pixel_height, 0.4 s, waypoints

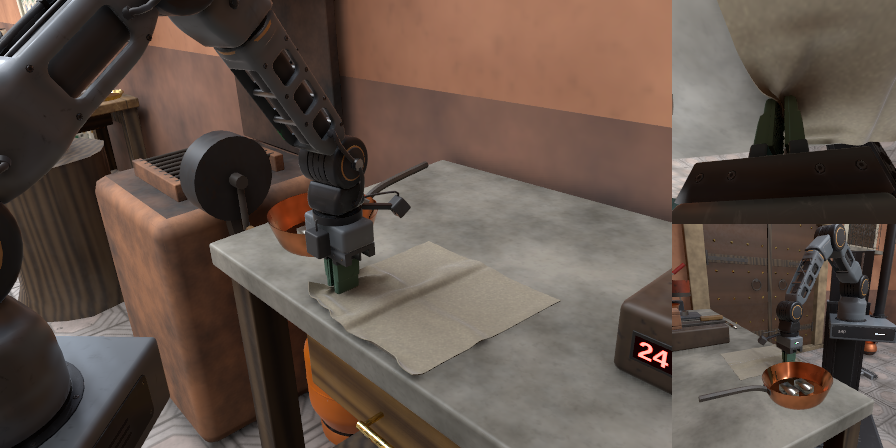R -27 438 777, -1 100 1, 59 2 -81, 6. Camera 452, -3 41 91, 100 8 0

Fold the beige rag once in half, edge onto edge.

R343279014500500500499
